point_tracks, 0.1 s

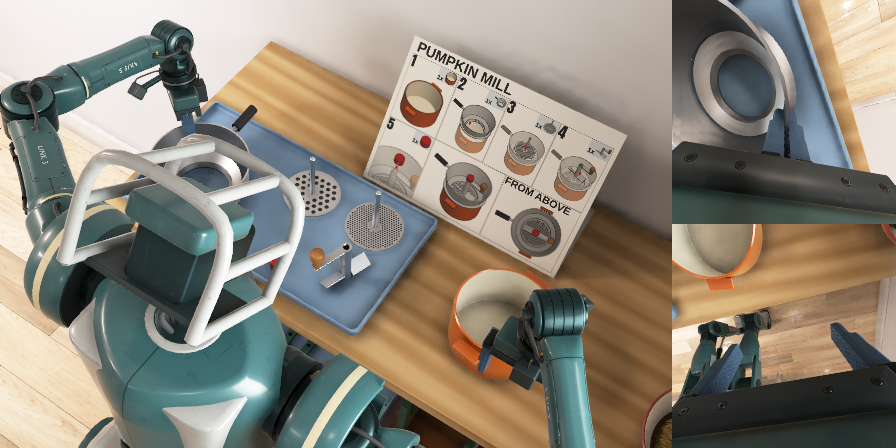R 267 232 1277, -3 58 82, 83 47 -30, 110. L -284 -171 1733, 6 77 63, -31 -59 75, 3. Base. Camera 1393, 3 -58 -82
0: (539.2, 345.2, 1.179)
1: (480.9, 360.6, 1.297)
2: (561.6, 408.1, 1.258)
10: (179.1, 81.8, 1.657)
11: (188.3, 132.5, 1.741)
12: (190.5, 138.5, 1.724)
base: (0.000, 0.000, 0.000)

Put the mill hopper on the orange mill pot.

0: (539.1, 345.1, 1.179)
1: (480.8, 360.5, 1.297)
2: (561.5, 408.0, 1.258)
10: (178.9, 78.2, 1.647)
11: (187.8, 129.1, 1.732)
12: (189.7, 134.6, 1.717)
